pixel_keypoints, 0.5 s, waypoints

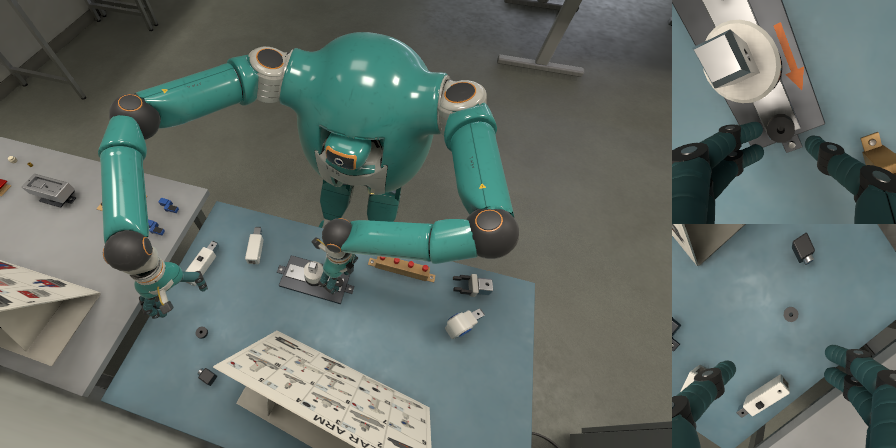R -359 171 832, 2 53 85, -85 45 -26, 83, tips 0 -54 146, 12 46 147, -12 46 147. L 10 146 975, 2 52 85, 68 -63 37, 38, tips 0 28 145, 12 -28 147, -12 -26 146. Base. Camera 967, -1 -52 -85

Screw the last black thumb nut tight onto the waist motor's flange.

R339631603372643585344665596t500515500i500486500m500486500 L546531416546552427538576424t500500500i500501500m500499500 B500500500
